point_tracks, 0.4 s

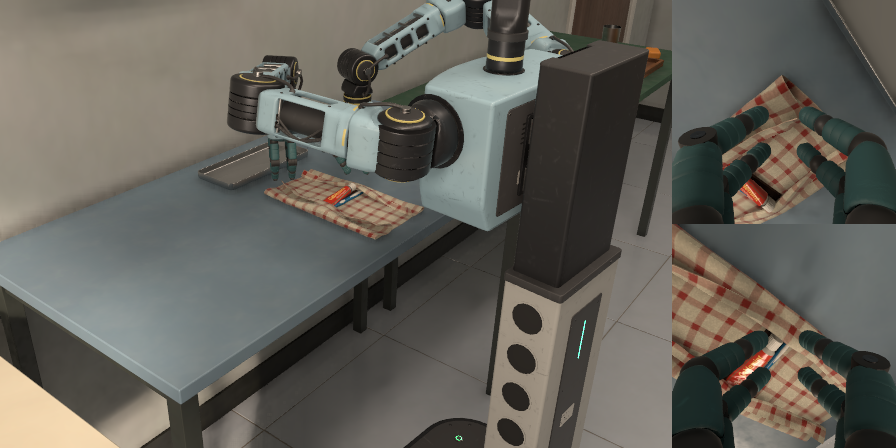R 46 -131 1628, 0 89 46, 100 0 -2, 24, tips 19 -20 131, 19 20 131, -19 20 131, -19 -20 131. L -118 -120 1627, -1 88 47, -14 -47 87, 24, tips 19 20 131, 19 -20 131, -19 -20 131, -19 20 131. Base. Camera 715, 0 -88 -47
0: (356.2, 112.1, 1.572)
1: (345.7, 163.9, 1.628)
2: (365.7, 164.0, 1.628)
3: (0.019, -0.020, 0.131)
4: (0.019, 0.020, 0.131)
5: (-0.019, 0.020, 0.131)
6: (-0.019, -0.020, 0.131)
10: (280.4, 117.1, 1.570)
11: (281.0, 164.8, 1.646)
12: (282.6, 172.8, 1.607)
13: (0.019, 0.020, 0.131)
14: (0.019, -0.020, 0.131)
15: (-0.019, -0.020, 0.131)
16: (-0.019, 0.020, 0.131)
base: (0.000, 0.000, 0.000)

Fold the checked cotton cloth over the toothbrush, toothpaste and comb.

0: (321.6, 105.7, 1.639)
1: (314.2, 153.6, 1.706)
2: (330.2, 157.6, 1.685)
10: (274.0, 118.5, 1.574)
11: (270.1, 167.0, 1.645)
12: (281.6, 173.3, 1.614)
